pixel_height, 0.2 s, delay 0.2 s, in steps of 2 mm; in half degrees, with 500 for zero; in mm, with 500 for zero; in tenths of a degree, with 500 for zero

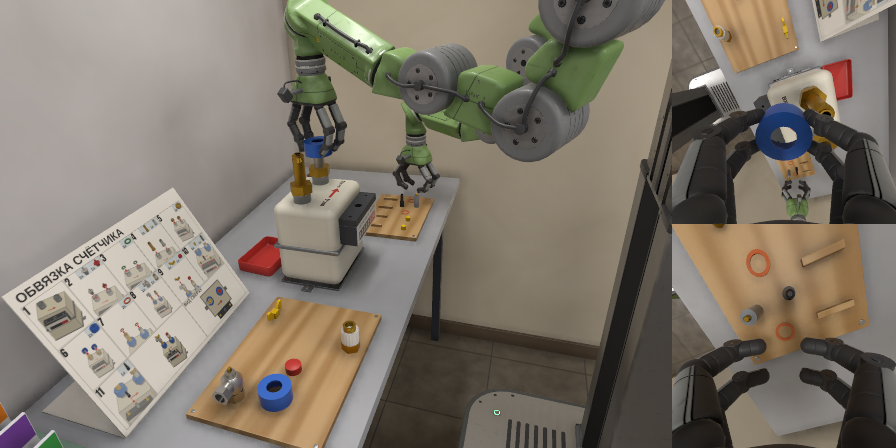R 205 625 1391, 0 100 0, -76 0 66, 33, tips 18 -25 130, 18 24 131, -18 24 130, -18 -24 131. L -61 327 984, 0 100 -1, -75 1 66, 40, tips 19 28 146, 18 -28 146, -18 -29 146, -18 29 146. Base. Camera 1370, -3 46 89, 100 7 0

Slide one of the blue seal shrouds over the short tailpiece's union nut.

R415188373500500500501t500500500i500500500m500500500r500500500 L320124530501500500485t500477492i500533487m500534487r500466486 B500500500
